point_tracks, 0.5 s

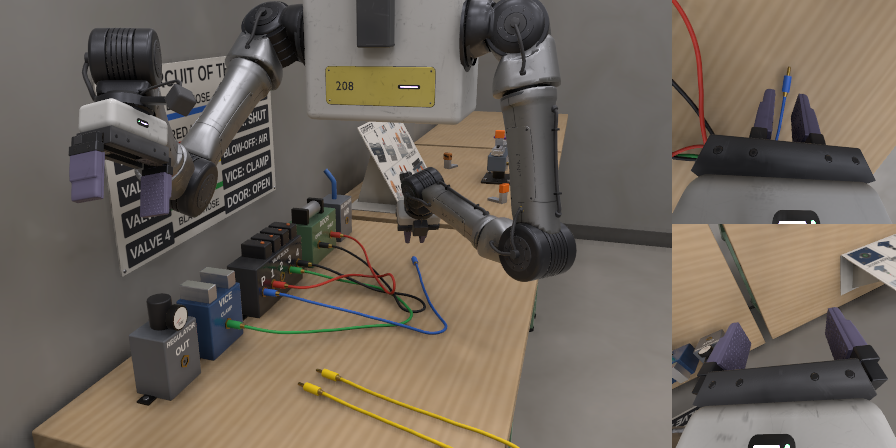R -246 -29 711, 4 98 -18, -43 -15 -89, 94. L 187 24 1467, -1 59 81, 100 -3 3, 24. Base. Camera 585, -2 -95 -32
0: (124.6, 99.5, 0.733)
1: (156.2, 206.1, 0.761)
2: (83.2, 187.8, 0.660)
10: (419.3, 202.0, 1.371)
11: (422.4, 232.7, 1.468)
12: (404.3, 233.3, 1.467)
base: (0.000, 0.000, 0.000)

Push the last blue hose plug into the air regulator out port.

0: (124.5, 99.3, 0.733)
1: (156.1, 205.9, 0.762)
2: (83.0, 187.6, 0.660)
10: (420.4, 217.4, 1.399)
11: (423.4, 246.6, 1.497)
12: (405.6, 247.1, 1.496)
